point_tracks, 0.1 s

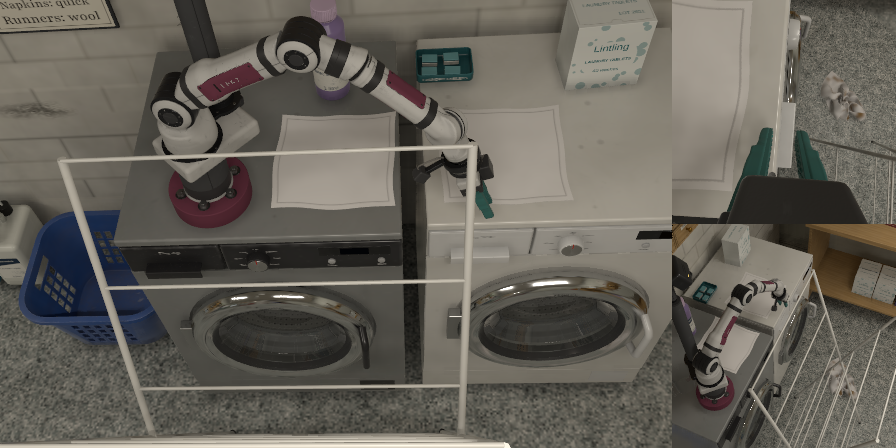R 291 -35 1442, 43 52 74, -3 82 -57, 22. Camera 2106, -8 -57 -82
0: (467.3, 169.0, 1.354)
1: (485.2, 196.1, 1.454)
2: (487.0, 213.7, 1.430)

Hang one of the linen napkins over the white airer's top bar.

0: (474.7, 146.1, 1.368)
1: (493.2, 169.5, 1.473)
2: (495.9, 196.3, 1.436)
